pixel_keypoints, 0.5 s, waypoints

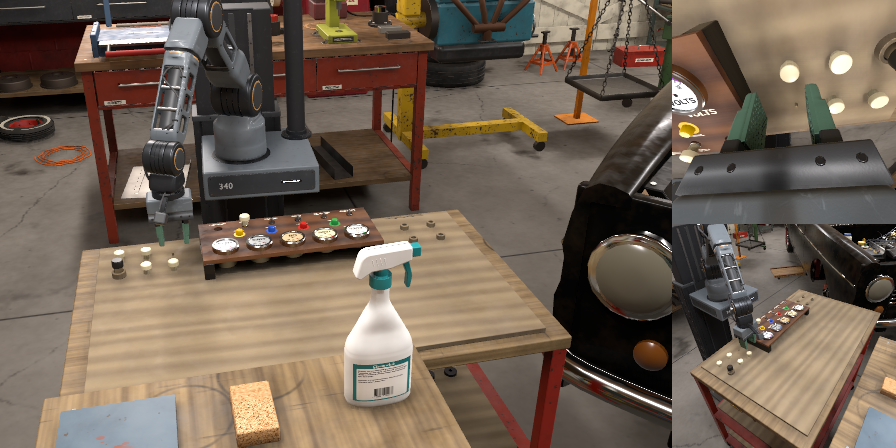R -361 28 1612, 1 89 45, -98 11 -19, 42. Base. Camera 845, 0 -89 -45

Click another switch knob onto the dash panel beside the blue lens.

R331472510351542509323547509 B500500500
